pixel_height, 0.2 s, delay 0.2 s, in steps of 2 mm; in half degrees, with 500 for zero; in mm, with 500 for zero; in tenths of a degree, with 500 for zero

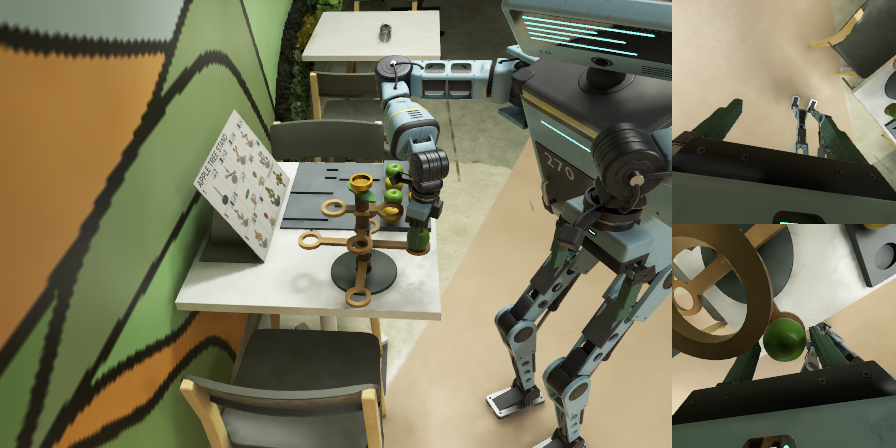R 160 878 1068, -7 100 4, 45 0 89, 69. L 331 572 568, 0 100 0, -39 0 92, 110. Base. Camera 1749, -3 61 79, 100 5 0

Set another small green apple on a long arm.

R416206457499469496504 L586283588
